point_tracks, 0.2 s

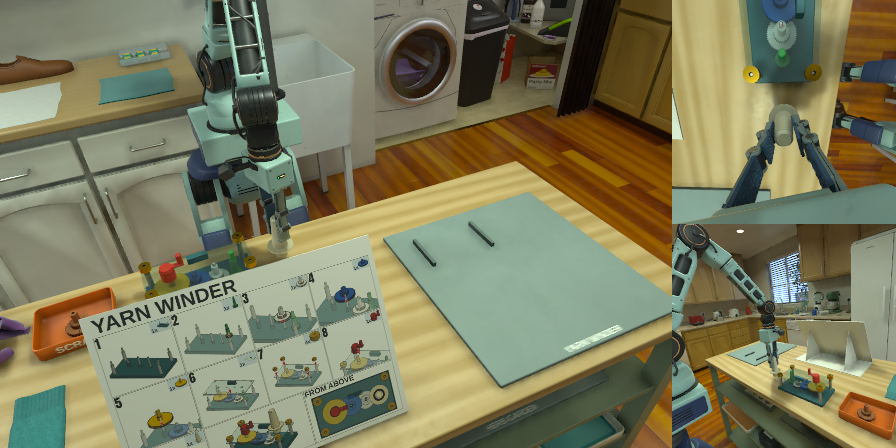R -125 9 1052, 6 79 61, -63 -44 63, 29. Base. Camera 740, -6 -79 -61
0: (268.9, 180.0, 0.979)
1: (283.1, 232.2, 1.036)
2: (270.5, 222.1, 1.067)
base: (0.000, 0.000, 0.000)

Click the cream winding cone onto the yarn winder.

0: (266.1, 169.9, 0.964)
1: (279.5, 222.4, 1.024)
2: (269.3, 214.4, 1.049)
